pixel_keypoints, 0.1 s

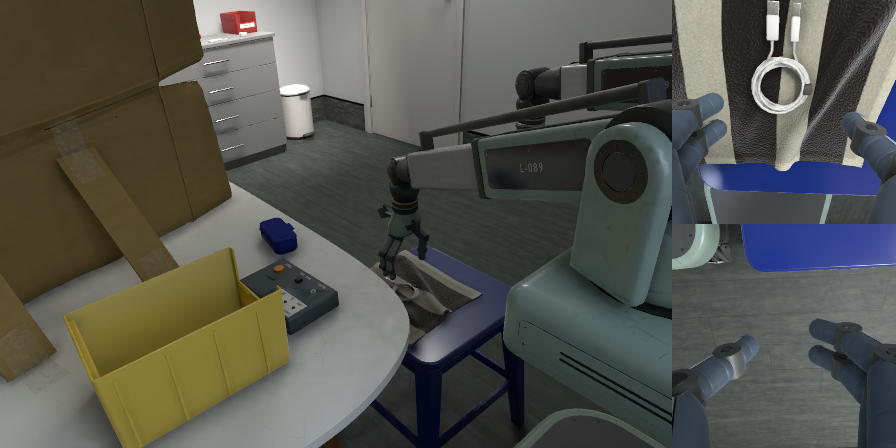R 437 -80 1142, 8 88 47, -61 -33 72, 39, tips 0 -29 145, 12 27 146, -12 27 146. L 169 95 1184, 8 88 48, 79 -35 50, 92, tips 0 55 146, 12 -54 146, -12 -54 146. Camera 1210, -8 -88 -48

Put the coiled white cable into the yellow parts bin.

R689390511696468508672455512t500501500i500500500m500500500 L568506511585556512550585509t500500500i500500500m500500500
